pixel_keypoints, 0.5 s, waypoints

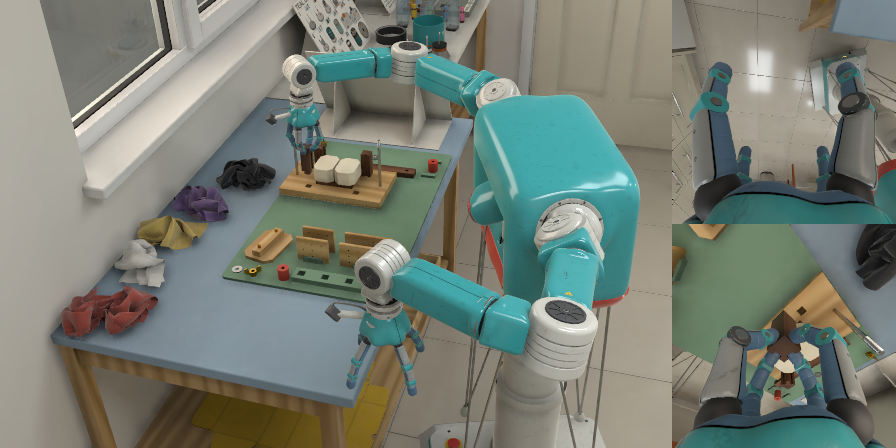R -79 -200 2137, 6 82 57, 34 -55 76, 16, tips 0 -17 121, 16 0 121, 0 13 121, -14 0 120. L 87 242 1412, 6 82 57, -54 -45 71, 126, tips 0 73 123, 73 0 123, 0 -73 123, -73 0 123. Base. Camera 1224, -6 -82 -57

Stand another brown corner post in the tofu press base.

R465325523467389525470383519t501513493i481496489m506495498r505494498 L547629500525672500574745500 B500500500
